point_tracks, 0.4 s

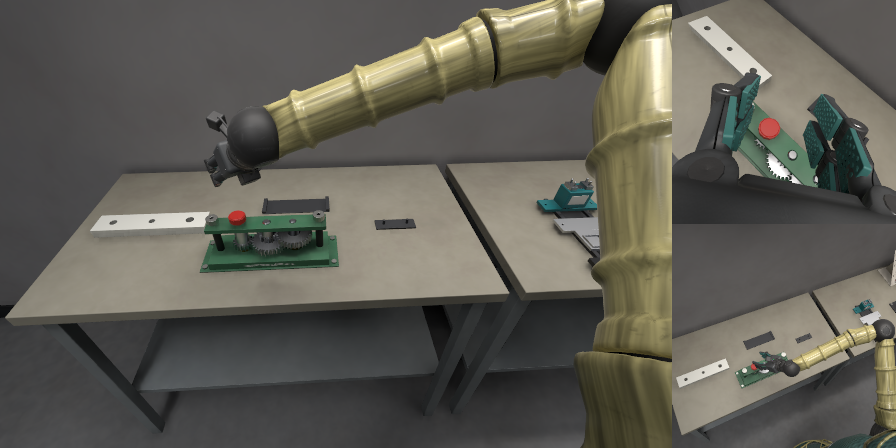R -223 -116 694, -46 5 89, 82 -37 45, 57. Base. Head -14 40. Camera 647, 0 -76 -65
0: (241.0, 154.5, 0.588)
1: (211.2, 173.4, 0.677)
2: (246.3, 162.8, 0.711)
base: (0.000, 0.000, 0.000)
head: (-0.253, 0.703)

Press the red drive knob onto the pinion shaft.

done
